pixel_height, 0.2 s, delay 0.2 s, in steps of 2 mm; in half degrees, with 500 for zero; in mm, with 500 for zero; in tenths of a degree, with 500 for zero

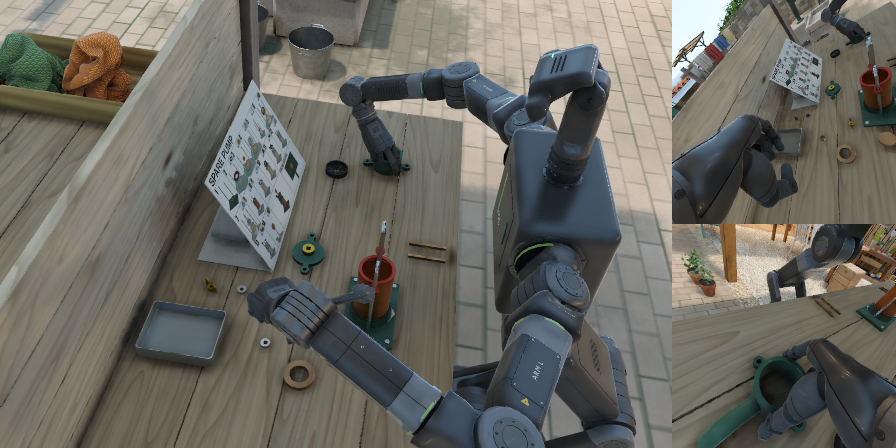R 220 1203 1471, 26 95 18, 45 5 -89, 96, tips 15 -12 123, 23 101 126, 7 106 126, -10 40 66, -21 39 60. L -36 897 649, -4 100 8, 40 9 -91, 10, tips 18 -29 106, 18 -65 108, 6 -44 74, -10 -40 66, -21 -39 59. Base. Camera 2000, 4 71 70, 100 -6 0

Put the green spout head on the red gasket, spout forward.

R387156398500500500494t500505502i501498500m500495500r500500499l500500500 L282323551500500500501t500500501i500500500m500500500r500500500l500500501
